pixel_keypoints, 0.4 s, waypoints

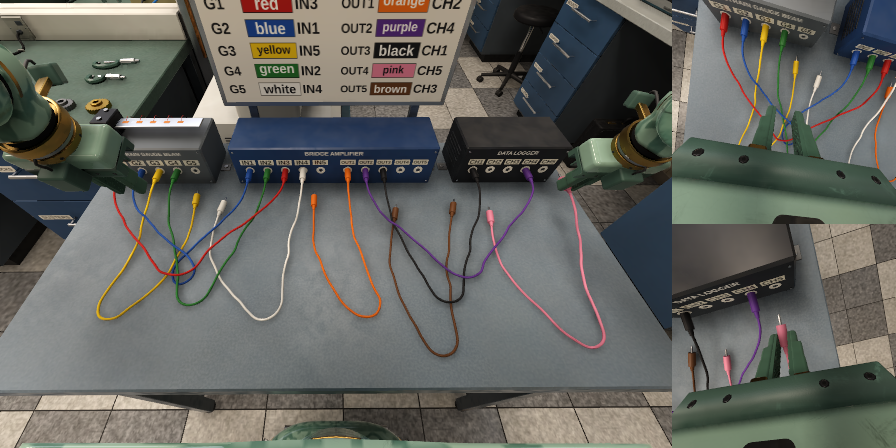R 443 -76 547, 1 27 96, 100 3 -2, 11. L -318 -60 442, 0 29 96, 100 0 0, 23. Base. Head 0 53. Camera 471, 0 -60 -80

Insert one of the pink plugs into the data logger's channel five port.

R770395592712437573721438574 L220374500 B500500500 E501500
